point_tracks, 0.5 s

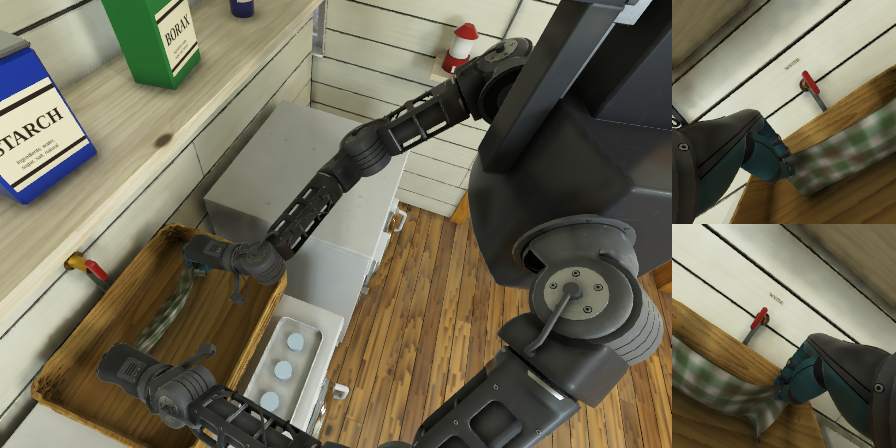R -342 95 805, -57 33 76, -75 -58 -31, 0, tips 13 36 126, 21 51 126, 4 51 126, -13 47 121. L -427 278 685, -55 34 76, 76 58 29, 0, tips 15 -35 125, 22 -50 126, 4 -50 127, -12 -47 122. Base. Camera 860, 9 -59 -80
0: (205.3, 249.3, 0.714)
1: (195.1, 265.3, 0.808)
2: (187.6, 260.7, 0.802)
3: (0.013, 0.036, 0.126)
4: (0.021, 0.051, 0.126)
5: (0.004, 0.051, 0.126)
6: (-0.013, 0.047, 0.121)
10: (129.3, 358.1, 0.594)
11: (128.8, 362.8, 0.688)
12: (119.4, 358.2, 0.682)
13: (0.015, -0.035, 0.125)
14: (0.022, -0.050, 0.126)
15: (0.004, -0.050, 0.127)
16: (-0.012, -0.047, 0.122)
base: (0.000, 0.000, 0.000)

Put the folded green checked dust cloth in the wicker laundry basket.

0: (222.0, 265.0, 0.747)
1: (216.5, 281.9, 0.845)
2: (209.3, 277.9, 0.841)
3: (0.016, 0.057, 0.119)
4: (0.020, 0.038, 0.120)
5: (0.004, 0.045, 0.123)
6: (-0.012, 0.046, 0.120)
10: (153.8, 371.2, 0.624)
11: (156.9, 377.4, 0.721)
12: (148.1, 373.2, 0.717)
13: (0.016, -0.053, 0.119)
14: (0.020, -0.041, 0.122)
15: (0.005, -0.042, 0.123)
16: (-0.012, -0.048, 0.122)
